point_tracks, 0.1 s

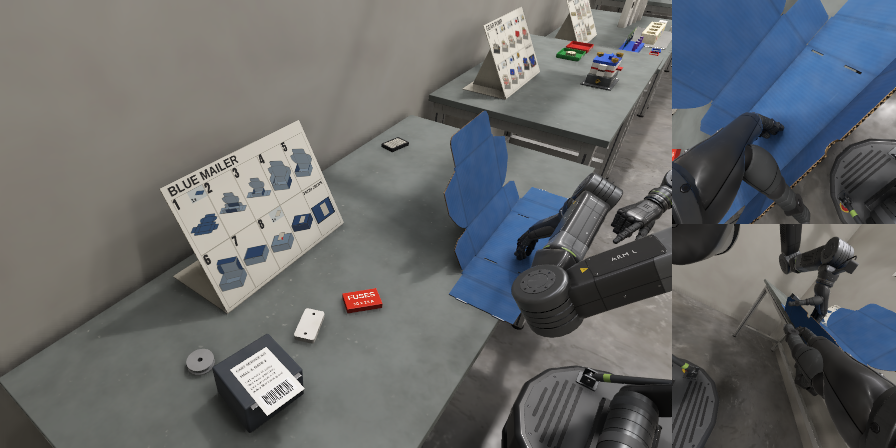R 762 63 1245, -37 85 37, -79 -7 -61, 0, tips 55 104 74, 27 144 97, 5 40 64, -10 38 59, -24 37 54. L 513 84 1126, 17 89 42, 64 22 -73, 96, tips 14 26 117, 21 -104 125, 4 -106 125, -13 -107 122, -28 -104 102. Base. Camera 1550, 1 -80 -60
0: (649.0, 207.8, 1.200)
1: (622.7, 246.9, 1.251)
2: (619.6, 246.6, 1.239)
3: (0.055, 0.104, 0.074)
4: (0.027, 0.144, 0.097)
5: (0.005, 0.040, 0.064)
6: (-0.010, 0.038, 0.059)
7: (-0.024, 0.037, 0.054)
10: (549.1, 212.8, 1.076)
11: (572.4, 264.6, 1.084)
12: (525.3, 251.2, 1.169)
13: (0.014, 0.026, 0.117)
14: (0.021, -0.104, 0.125)
15: (0.004, -0.106, 0.125)
16: (-0.013, -0.107, 0.122)
17: (-0.028, -0.104, 0.102)
base: (0.000, 0.000, 0.000)

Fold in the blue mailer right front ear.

0: (648.8, 207.8, 1.201)
1: (622.6, 246.9, 1.251)
2: (619.5, 246.6, 1.239)
3: (0.056, 0.103, 0.074)
4: (0.027, 0.144, 0.096)
10: (548.1, 214.8, 1.079)
11: (571.5, 266.4, 1.087)
12: (524.6, 253.0, 1.172)
13: (0.014, 0.028, 0.116)
14: (0.021, -0.106, 0.124)
16: (-0.012, -0.107, 0.122)
17: (-0.028, -0.104, 0.103)
